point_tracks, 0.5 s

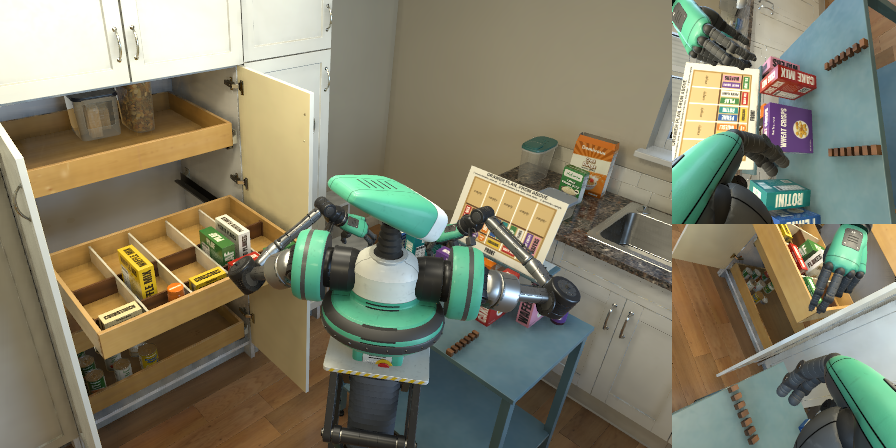R 359 108 1847, 4 74 67, -95 -18 26, 61, tips 15 9 124, 23 85 126, 6 85 126, -10 40 66, -21 39 59. L 74 65 1924, 4 50 87, -99 -11 11, 74, tips 15 -3 124, 23 -92 125, 6 -91 125, -10 -40 66, -22 -39 60. Base. Camera 2153, 4 -86 -50
0: (444.7, 228.8, 1.767)
1: (453.4, 257.3, 1.837)
2: (429.4, 252.6, 1.858)
3: (0.015, 0.009, 0.124)
4: (0.023, 0.085, 0.126)
5: (0.006, 0.085, 0.126)
6: (-0.010, 0.040, 0.066)
7: (-0.021, 0.039, 0.059)
10: (355.8, 224.8, 1.820)
11: (342.9, 240.2, 1.929)
12: (369.4, 243.1, 1.919)
13: (0.015, -0.003, 0.124)
14: (0.023, -0.092, 0.125)
15: (0.006, -0.091, 0.125)
16: (-0.010, -0.040, 0.066)
17: (-0.022, -0.039, 0.060)
base: (0.000, 0.000, 0.000)

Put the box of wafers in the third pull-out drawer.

0: (445.7, 229.0, 1.766)
1: (454.3, 257.6, 1.836)
2: (430.2, 252.8, 1.857)
5: (0.006, 0.084, 0.126)
10: (356.6, 224.9, 1.819)
11: (343.6, 240.2, 1.928)
12: (370.2, 243.2, 1.918)
13: (0.015, -0.002, 0.124)
15: (0.006, -0.092, 0.125)
16: (-0.010, -0.041, 0.066)
17: (-0.021, -0.039, 0.059)
base: (-0.004, -0.057, -0.248)
